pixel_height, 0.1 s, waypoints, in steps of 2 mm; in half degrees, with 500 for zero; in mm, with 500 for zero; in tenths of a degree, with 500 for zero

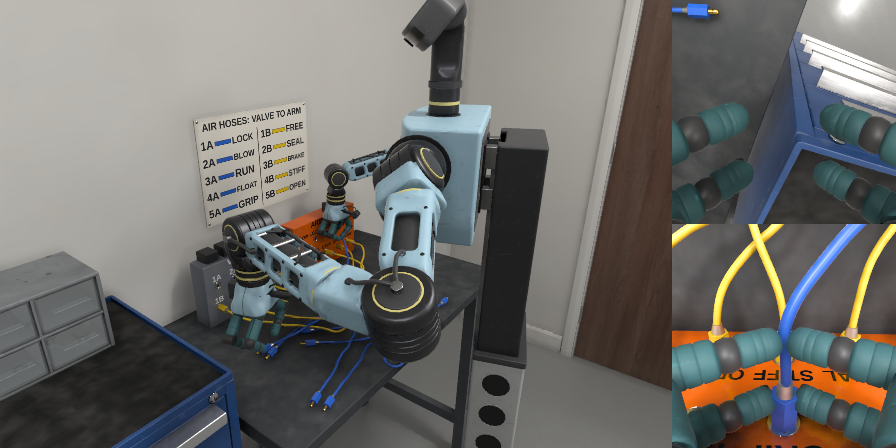R -13 630 1429, -3 100 2, -61 0 -79, 1, tips 19 -8 108, 19 9 108, -19 12 108, -19 -12 107. L -148 519 717, 0 100 0, -34 0 -94, 34, tips 19 25 110, 19 -25 109, -19 -25 109, -19 25 110. Base. Camera 1549, -1 37 93, 100 2 0

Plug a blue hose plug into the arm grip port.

R335239460500500500528t500484501i500516501m500512501r500487502 L259344515500501500499t500500500i500500500m500499500r500501500 B500500500
